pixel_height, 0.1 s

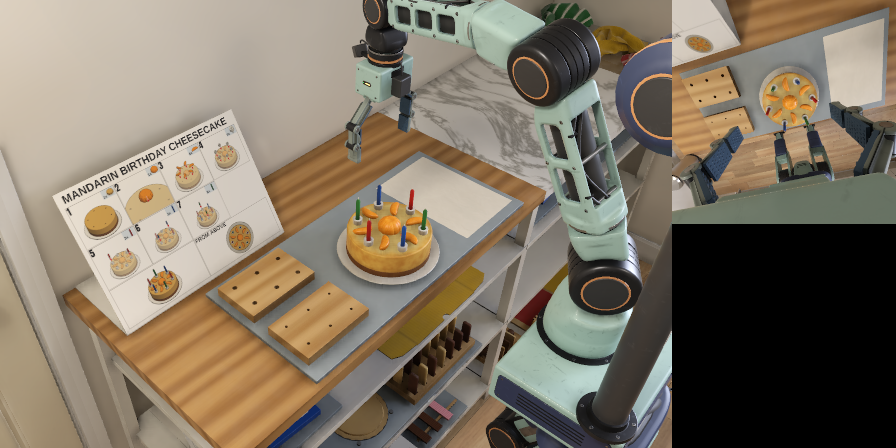R 94 735 1106, 0 100 0, 68 0 73, 138. Base. Camera 1016, 1 65 76, 100 -1 0

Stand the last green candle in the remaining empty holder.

done
